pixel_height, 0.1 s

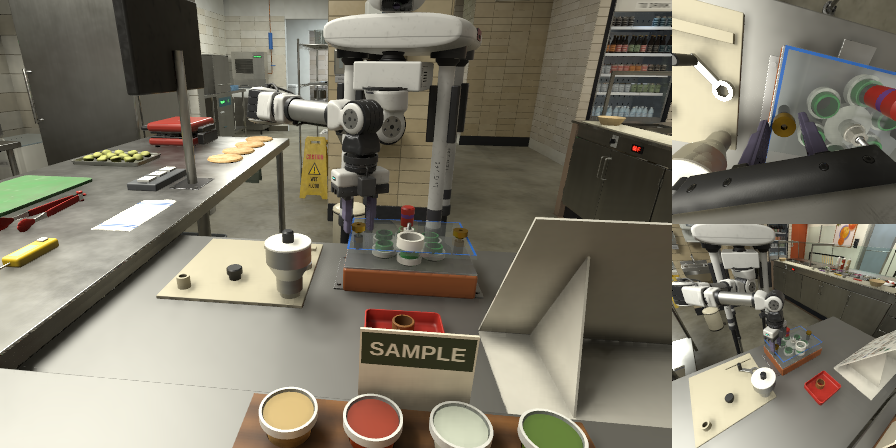R 51 313 816, 0 100 0, 94 0 33, 40. Base. Camera 418, 0 36 93, 100 -1 0

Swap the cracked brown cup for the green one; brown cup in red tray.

R358224105500439500500
